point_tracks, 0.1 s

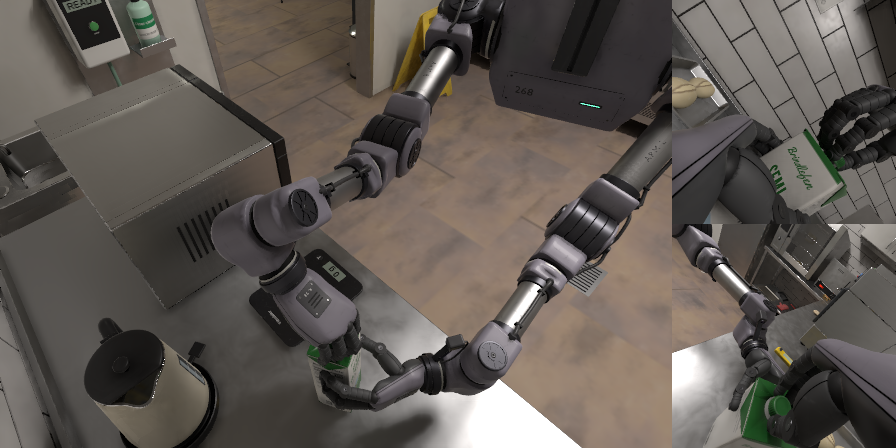R -4 169 620, 5 67 74, 84 38 -40, 21, tips 15 28 125, 22 64 126, 5 64 125, -12 56 122, -30 57 109. L 6 219 668, -86 -44 27, 51 -66 56, 62, tips 16 -8 125, 24 -84 125, 5 -85 125, -14 -85 122, -36 -83 109. Base. Camera 812, -5 -67 -74
0: (327.9, 291.1, 0.531)
1: (321.6, 327.9, 0.628)
2: (344.0, 341.0, 0.612)
3: (0.015, 0.028, 0.125)
4: (0.022, 0.064, 0.126)
5: (0.005, 0.064, 0.125)
6: (-0.012, 0.056, 0.122)
7: (-0.030, 0.057, 0.109)
10: (405.0, 397.5, 0.636)
11: (351.0, 336.6, 0.691)
12: (325.7, 378.6, 0.646)
13: (0.016, -0.008, 0.125)
14: (0.024, -0.084, 0.125)
15: (0.005, -0.085, 0.125)
16: (-0.014, -0.085, 0.122)
17: (-0.036, -0.083, 0.109)
base: (0.000, 0.000, 0.000)

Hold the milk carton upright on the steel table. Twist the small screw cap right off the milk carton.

0: (327.8, 291.0, 0.531)
1: (321.9, 327.7, 0.628)
2: (343.4, 341.1, 0.612)
3: (0.014, 0.029, 0.124)
4: (0.022, 0.063, 0.126)
5: (0.005, 0.065, 0.125)
6: (-0.012, 0.058, 0.122)
7: (-0.030, 0.059, 0.109)
10: (404.8, 397.1, 0.637)
11: (348.9, 339.7, 0.688)
12: (328.1, 373.9, 0.651)
13: (0.018, -0.052, 0.114)
14: (0.022, -0.057, 0.120)
15: (0.005, -0.069, 0.122)
16: (-0.014, -0.077, 0.121)
17: (-0.037, -0.080, 0.109)
